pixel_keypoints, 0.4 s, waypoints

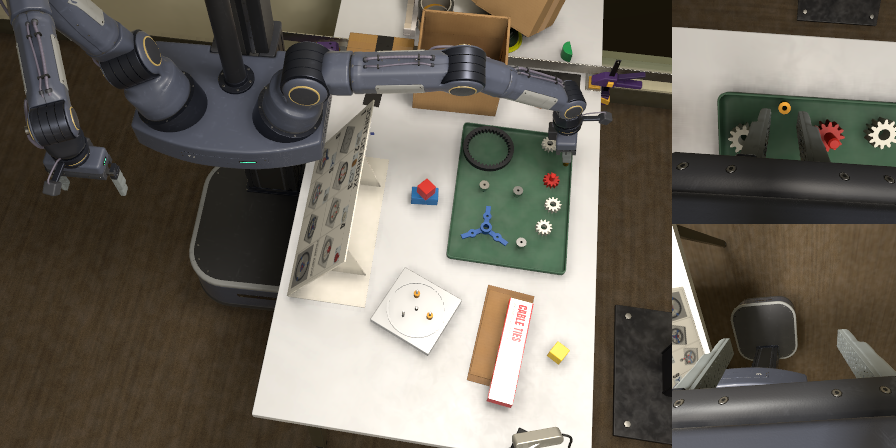R -484 -76 1570, 4 44 90, -99 -10 9, 110. L 590 -182 2003, 24 47 85, -20 88 -43, 27. Base. Camera 1792, -4 -44 -90

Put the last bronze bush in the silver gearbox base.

R238395500 L726365516725415516726392515 B500500500
